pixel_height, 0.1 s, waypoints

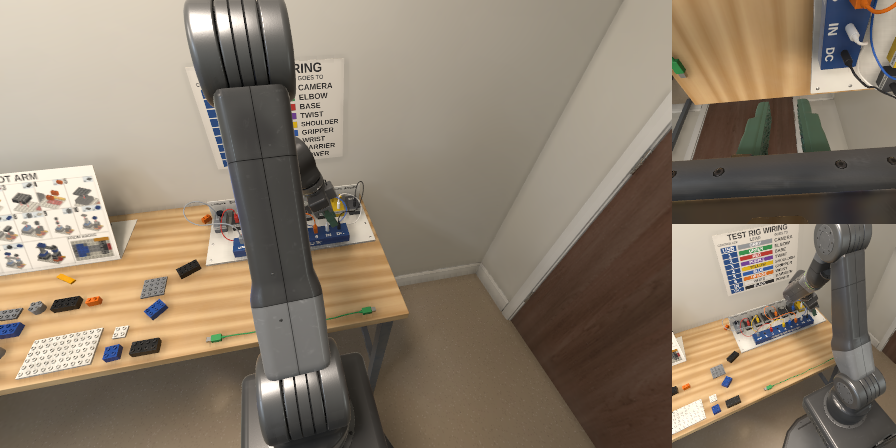R -10 570 610, 38 92 7, -18 0 98, 25. Base. Head -12 44. Camera 755, 0 70 72, 100 0 0

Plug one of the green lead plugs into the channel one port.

R342235175503500483500 B501499500 E500499
